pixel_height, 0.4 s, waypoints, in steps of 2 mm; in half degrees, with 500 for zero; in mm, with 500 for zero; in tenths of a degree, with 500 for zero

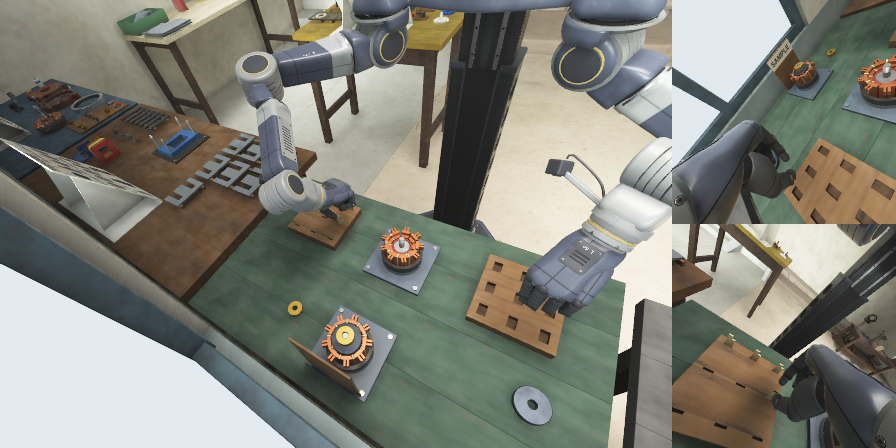R -95 572 507, 6 100 7, 62 -9 78, 5, tips 15 32 124, 15 62 125, 7 43 74, -10 40 66, -22 39 59. L 245 510 221, 0 100 0, 84 0 54, 5, tips 15 -33 124, 16 -61 125, 7 -44 74, -10 -40 66, -22 -39 60. Base. Camera 1441, -13 77 63, 99 17 0

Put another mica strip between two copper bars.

R337214427t500500500i500501500m500500499r500500500l500500500 L533293466500500500499t500500500i500500500m500500500r500500500l500500500 B500500500
